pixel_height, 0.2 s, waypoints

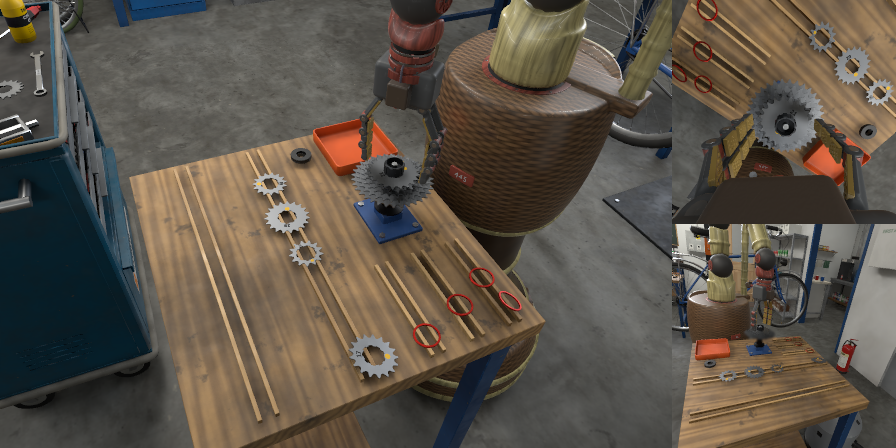R 116 529 676, 0 100 0, -90 0 44, 96. Base. Camera 668, 2 71 70, 100 -3 0

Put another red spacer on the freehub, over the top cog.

R411153168500490500460 B500501500
